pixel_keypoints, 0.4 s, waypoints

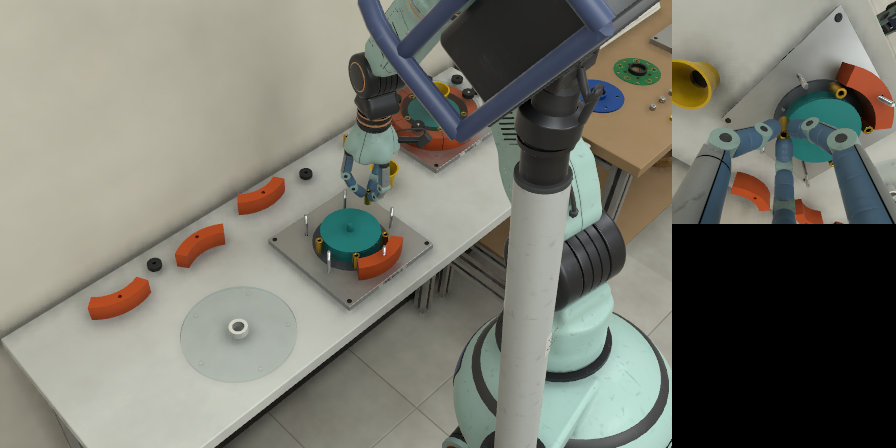R 59 -62 1454, -3 72 69, -47 60 -65, 8, tips 0 -12 147, 11 6 146, -10 6 146. Base. Camera 1932, 1 -69 -72

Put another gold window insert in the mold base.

R535373504534447502529456505t500507497i493495496m507495496 B500500500
